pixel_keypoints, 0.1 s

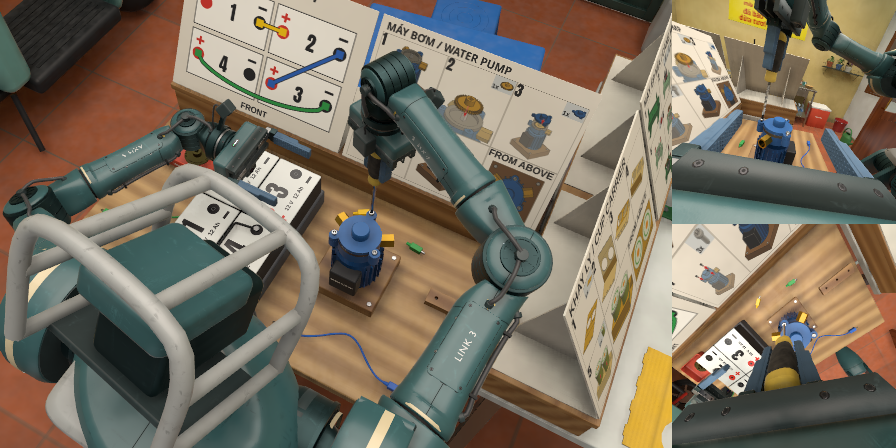R 69 -94 1057, -1 51 86, 60 69 -40, 29. L -86 -87 1130, 88 42 -22, -47 74 -48, 110. Base. Camera 1163, 3 -52 -85

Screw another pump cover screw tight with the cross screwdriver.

R546346502537409496544422507 L394386500
